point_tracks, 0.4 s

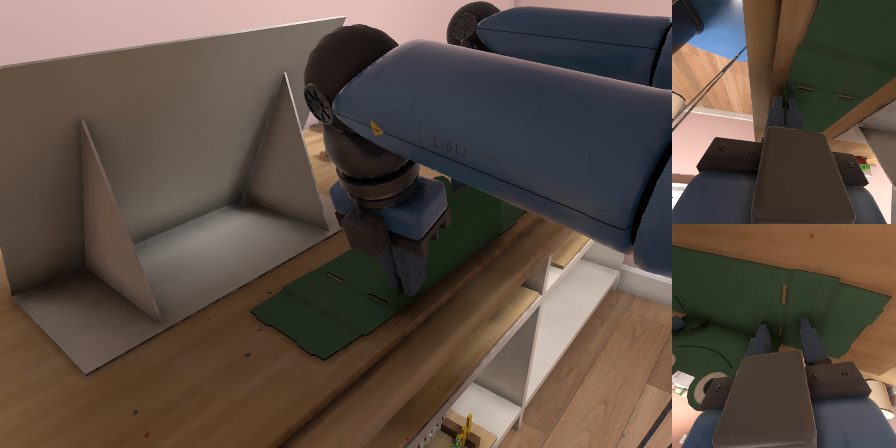R 177 -26 674, -2 99 12, 46 -10 88, 44. L 73 53 510, 26 71 66, -75 -28 60, 7. Base. Camera 333, -4 -89 -46
0: (470.8, 113.2, 0.659)
1: (460.2, 205.4, 0.646)
2: (470.7, 202.3, 0.702)
10: (382.9, 185.8, 0.431)
11: (395.4, 270.1, 0.518)
12: (417.1, 279.1, 0.502)
base: (0.000, 0.000, 0.000)

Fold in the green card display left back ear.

0: (474.9, 117.4, 0.643)
1: (462.6, 211.5, 0.629)
2: (482.1, 209.0, 0.679)
10: (382.6, 185.9, 0.432)
11: (398.1, 271.2, 0.516)
12: (414.8, 278.1, 0.504)
